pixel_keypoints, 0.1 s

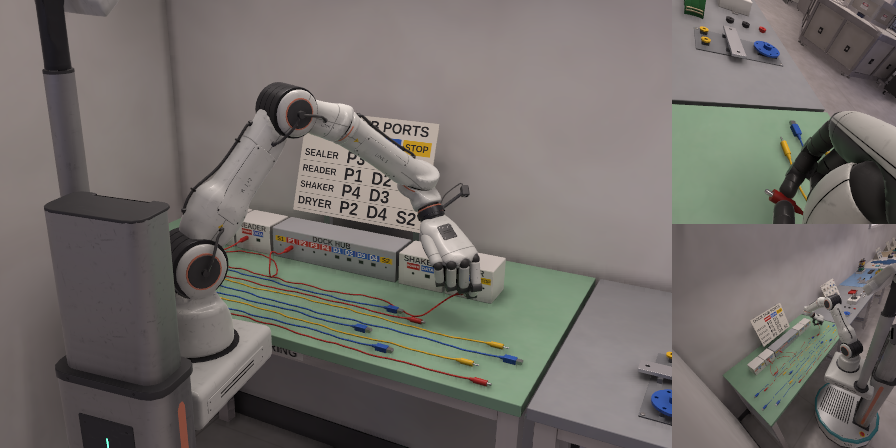R 298 167 1737, 15 91 39, 35 32 -88, 0, tips 24 54 153, 26 80 155, 9 64 89, -14 60 79, -31 59 72. Base. Camera 831, -1 -94 -35

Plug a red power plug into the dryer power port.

R612537504614600506620605507t503521489i505479487m500500500r500500500l501500500 B500500500
